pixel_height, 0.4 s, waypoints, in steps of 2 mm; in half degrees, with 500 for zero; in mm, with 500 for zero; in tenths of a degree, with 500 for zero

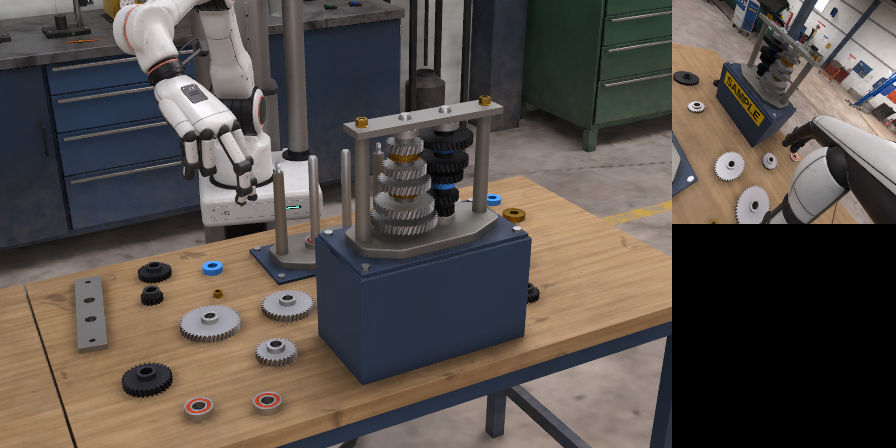R -227 599 1462, 1 100 2, 73 1 -68, 133, tips 21 -11 176, 34 144 178, 9 143 178, -14 57 94, -30 55 85. Base. Camera 1676, -1 43 91, 100 2 0

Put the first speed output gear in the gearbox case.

R200222507498510500499t500501500i500501500m500500500r500500500l500501499 B500500500
